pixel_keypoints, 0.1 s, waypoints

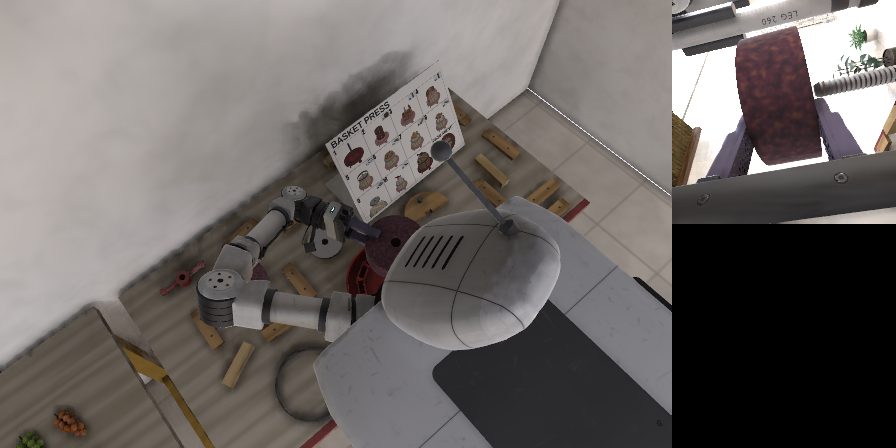R 90 34 1240, 88 39 -27, 8 44 90, 54. Base. Camera 2147, -8 -44 -90

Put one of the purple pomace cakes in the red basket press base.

R494497512537518516537535508 B500500500
